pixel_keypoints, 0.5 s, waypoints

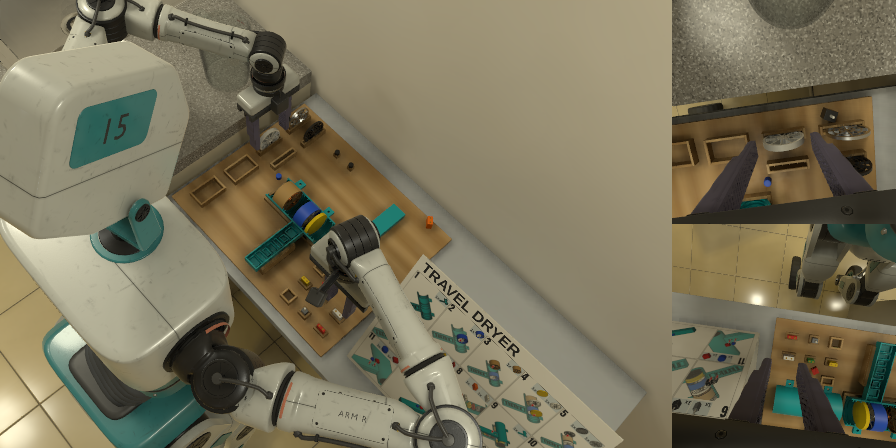R 8 141 1195, -7 45 89, -69 -67 28, 34. L -147 -201 1465, -8 46 88, 72 -58 37, 72. Base. Camera 1279, 7 -46 -89

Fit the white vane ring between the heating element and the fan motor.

R509576500514631500493599500 L432318507442358502424377512 B500500500
